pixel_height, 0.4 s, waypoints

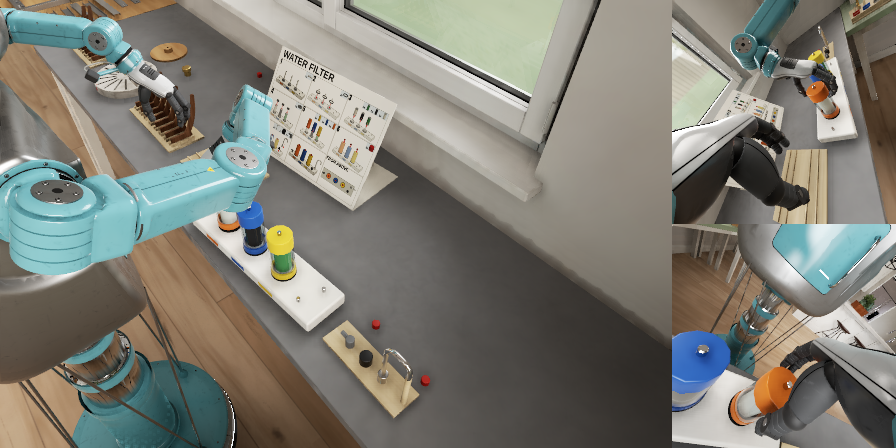R -269 795 854, -1 100 0, -91 -1 -42, 77, tips 15 1 124, 23 93 126, 7 93 125. L -418 714 1026, 0 100 0, -98 0 18, 62, tips 15 -8 125, 24 -85 126, 6 -85 126. Base. Camera 948, 0 73 68, 100 0 0

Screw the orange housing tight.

R221189152500500500484t500510500i500491500m500490500 L166117234t500500500i500499500m500500500 B500500500
